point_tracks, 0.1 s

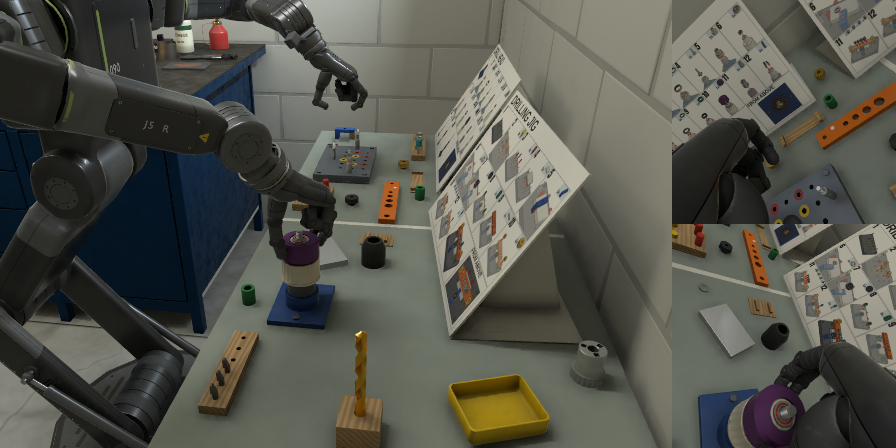R -54 27 851, 1 89 46, 73 -32 60, 52, tips 16 11 124, 24 78 125, 6 78 126, -10 41 57, -22 41 51. L 8 -259 1289, 1 89 45, -99 -5 12, 33, tips 15 -14 108, 16 -80 109, 6 -44 74, -10 -41 66, -22 -40 60. Base. Camera 1334, -1 -89 -46
0: (296.2, 167.1, 0.795)
1: (280.8, 249.5, 0.829)
2: (317.4, 233.2, 0.873)
3: (0.016, 0.011, 0.124)
4: (0.024, 0.078, 0.125)
5: (0.006, 0.078, 0.126)
6: (-0.010, 0.041, 0.057)
7: (-0.022, 0.041, 0.051)
10: (338.5, 56.2, 1.235)
11: (327.3, 109.7, 1.292)
12: (350.1, 110.3, 1.286)
13: (0.015, -0.014, 0.108)
14: (0.016, -0.080, 0.109)
15: (0.006, -0.044, 0.074)
16: (-0.010, -0.041, 0.066)
17: (-0.022, -0.040, 0.060)
base: (0.000, 0.000, 0.000)

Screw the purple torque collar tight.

0: (295.2, 167.9, 0.795)
1: (280.7, 246.6, 0.838)
2: (315.5, 238.1, 0.861)
3: (0.017, 0.024, 0.123)
4: (0.023, 0.069, 0.124)
5: (0.006, 0.067, 0.124)
7: (-0.021, 0.041, 0.052)
10: (338.6, 56.2, 1.234)
11: (327.4, 109.6, 1.292)
12: (350.3, 110.3, 1.285)
15: (0.006, -0.044, 0.075)
16: (-0.010, -0.041, 0.065)
17: (-0.021, -0.040, 0.060)
